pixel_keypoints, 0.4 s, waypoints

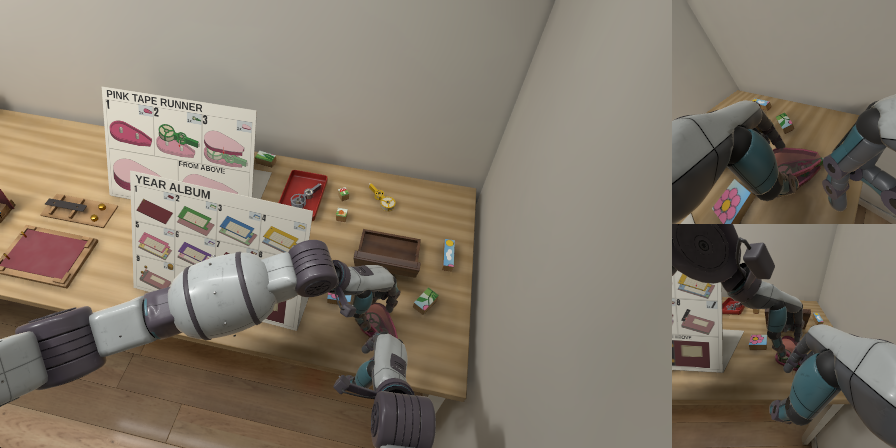R 48 283 938, -41 36 84, 49 -69 54, 34, tips 21 20 153, 21 96 155, 9 55 92. L 94 201 1033, 16 75 64, -78 49 -38, 31, tips 21 -22 153, 22 -91 155, 8 -56 78. Base. Camera 1007, 1 -61 -79

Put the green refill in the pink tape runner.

R552695501515725499529687502t500500500i500500500m500500500 L534584515534644517545630511t503460489i506538488m500501501 B501500500
